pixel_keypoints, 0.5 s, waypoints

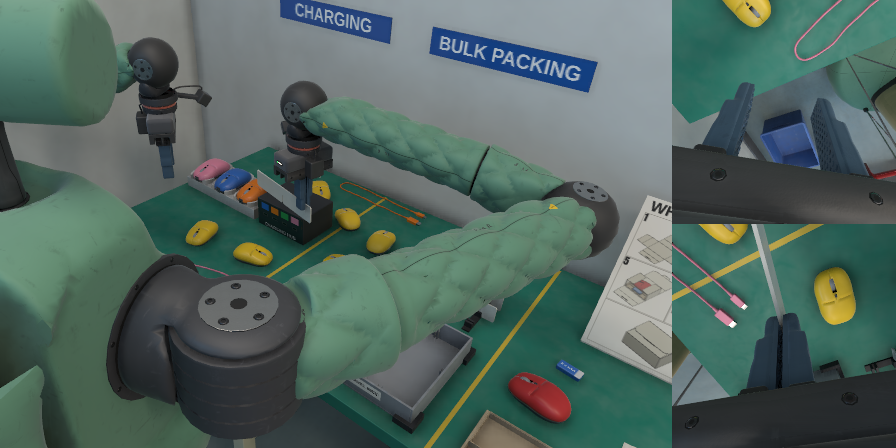R -67 -44 1103, -4 83 55, 77 -32 55, 1. L -339 -118 1091, -4 83 55, 23 54 -81, 47. Base. Camera 750, 4 -83 -55

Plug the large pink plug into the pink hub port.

R521421395513508405521505400 L360368473364462476369440474 B500500500
